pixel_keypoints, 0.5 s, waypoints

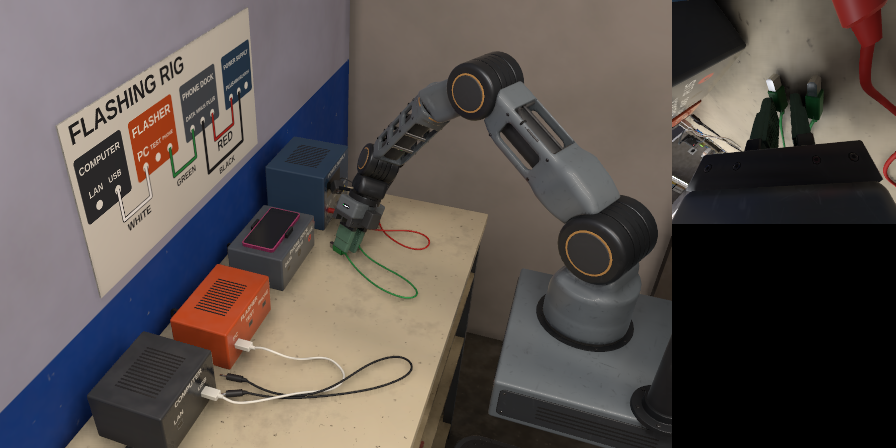R 22 43 1433, -35 90 25, 66 5 75, 17. Base. Camera 871, 0 -82 -57

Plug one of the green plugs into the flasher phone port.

R525456496502532500512532496 B500500500
